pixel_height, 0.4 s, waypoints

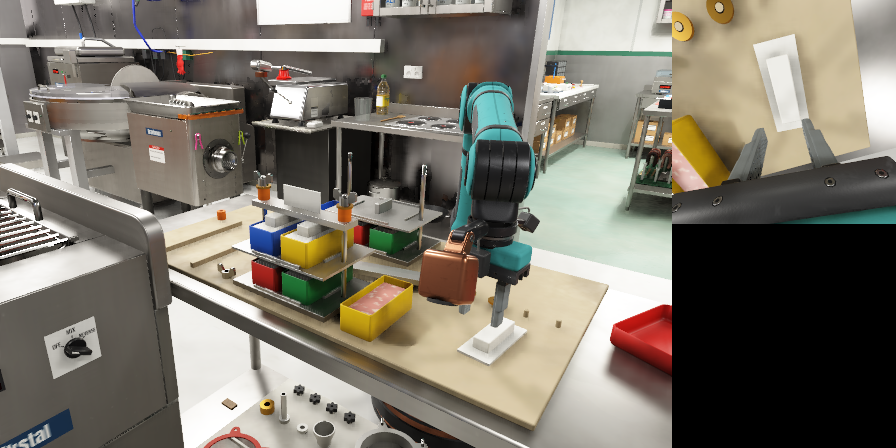R 227 385 661, 0 100 0, 72 1 -69, 44. Base. Camera 465, 0 34 94, 100 -1 0

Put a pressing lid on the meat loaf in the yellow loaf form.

R487320066500501500500 B500500500
